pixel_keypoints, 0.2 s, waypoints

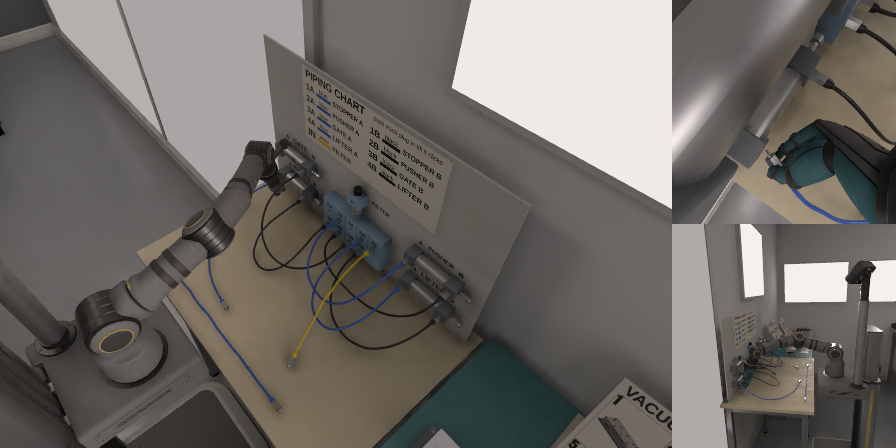R -190 -130 1409, -24 -17 96, 42 87 26, 8, tips 14 30 105, 18 51 106, 3 50 105. Base. Camera 1058, 1 -66 -75

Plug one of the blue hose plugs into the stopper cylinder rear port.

R442441500437431501439439500t503522491i499486495m501493497 B500500500
